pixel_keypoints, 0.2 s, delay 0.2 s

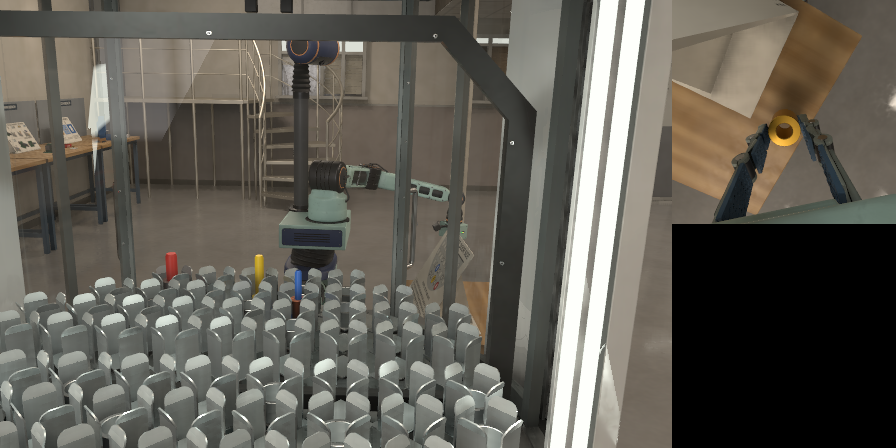R 450 172 2335, -6 98 19, -65 -18 74, 45. Base. Camera 779, 2 -97 -23

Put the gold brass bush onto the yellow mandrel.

R616480490619527492608523489 B500500500
